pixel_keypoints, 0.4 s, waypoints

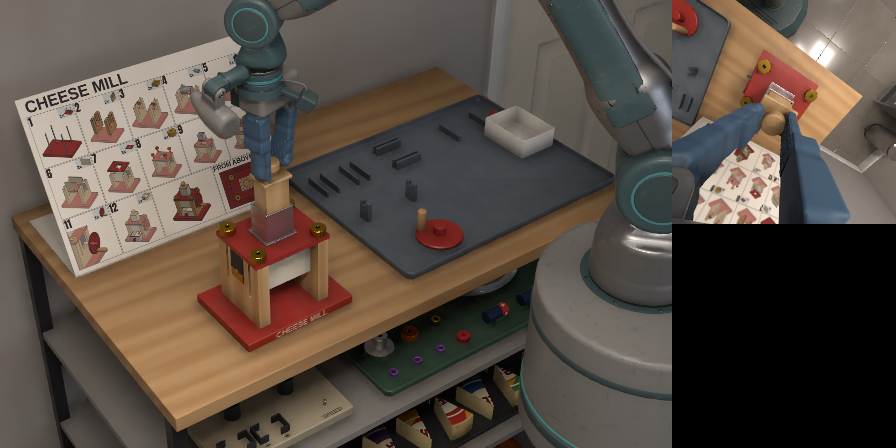R -105 -80 1635, 0 81 59, -62 46 -63, 26. Base. Camera 1165, 1 -81 -59

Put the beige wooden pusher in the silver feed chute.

R424320504432422499423431509 B500500500
